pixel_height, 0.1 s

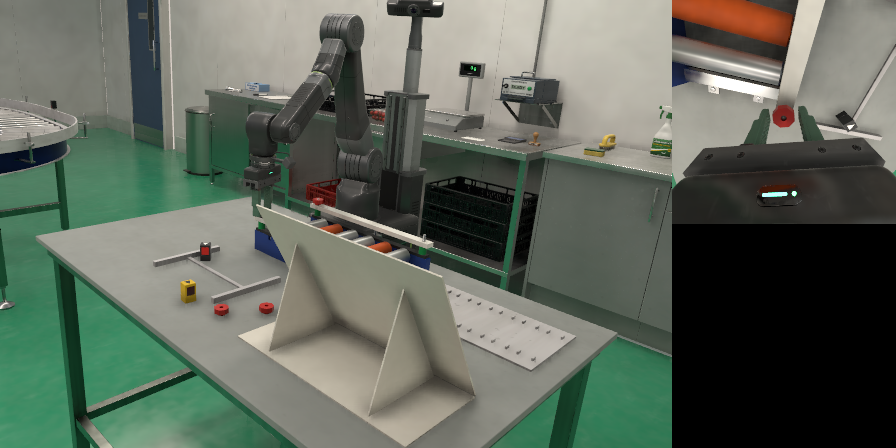R -174 453 1472, 0 100 0, -46 0 -89, 41. Base. Camera 569, 2 31 95, 100 -6 0

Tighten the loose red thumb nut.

R261209117500500500482
